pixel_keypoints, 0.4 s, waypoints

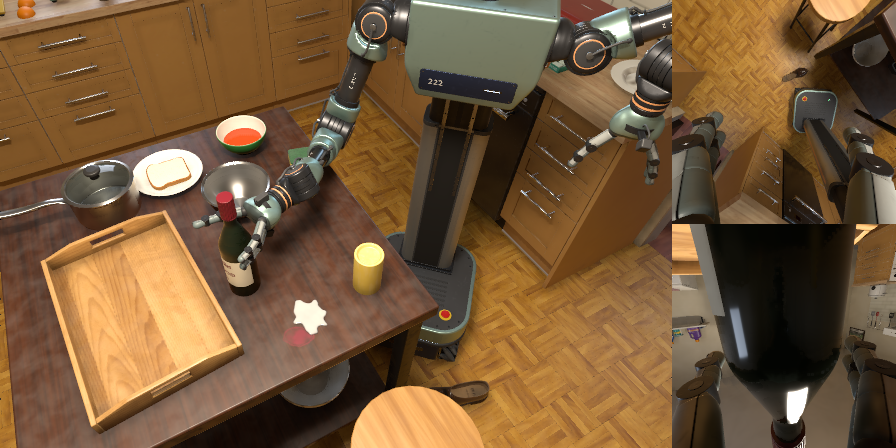R -238 36 1012, -67 56 -49, 74 50 -44, 126, tips 0 -76 146, 12 74 147, -12 74 147. L 572 -116 1006, 0 66 75, -96 -22 19, 126, tips 0 75 145, 12 -74 147, -12 -74 147. Camera 974, 0 -66 -75

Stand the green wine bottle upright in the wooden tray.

R429513546368533547411587550t500500500i500500500m500500500 L800345500736405500810426500
